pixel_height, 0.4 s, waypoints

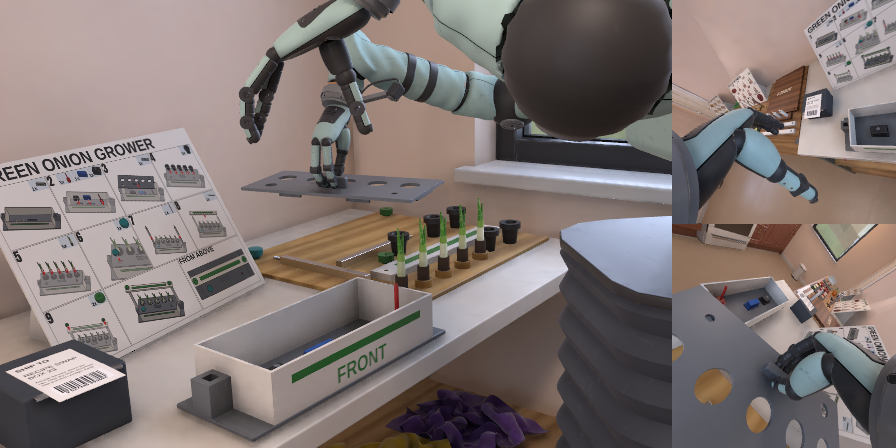R -14 232 1199, 3 100 5, -57 6 -82, 6, tips 10 30 103, 19 48 105, 5 50 104. L -28 86 703, 0 100 0, 100 0 4, 81, tips 13 10 103, 18 -89 104, 3 -90 105. Base. Camera 421, -1 25 97, 100 5 0

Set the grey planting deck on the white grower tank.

R334188188500465499494t507526487i498488494m500489494 L309125335500500500500 B500500500
